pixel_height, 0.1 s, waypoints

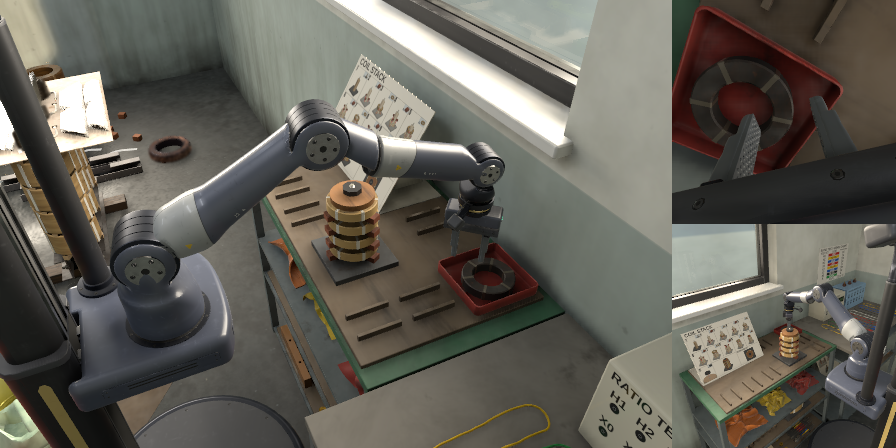R 255 785 871, 0 100 0, -93 0 36, 47. Base. Camera 881, -3 62 78, 100 4 0

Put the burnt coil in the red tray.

R455238147500500500513 B500500500
